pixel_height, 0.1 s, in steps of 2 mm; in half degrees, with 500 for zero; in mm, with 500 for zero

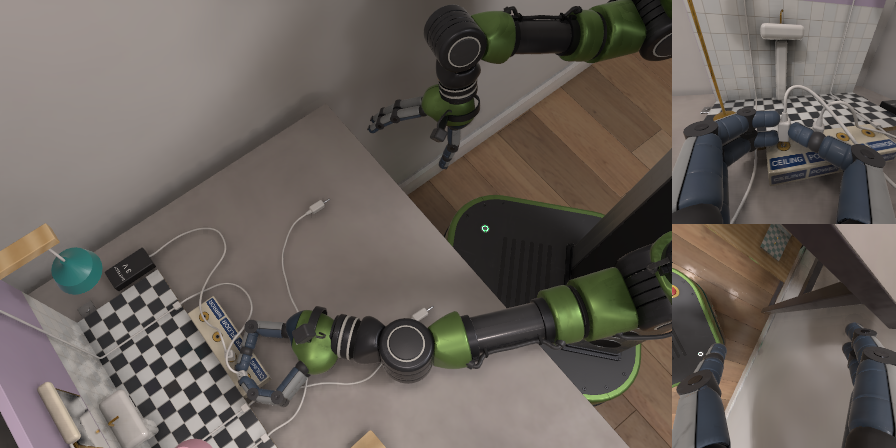R 118 947 547, -46 88 -8, -85 -41 32, 126, tips 0 -75 146, 12 74 147, -12 74 147. L -149 857 125, -90 11 -42, -42 7 91, 7, tips 0 12 129, 12 -12 130, -12 -11 131. Camera 1684, -2 92 38, 100 2 0

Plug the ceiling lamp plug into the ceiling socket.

R410141369 L237377413500500500493t500498499i500502499m500502499
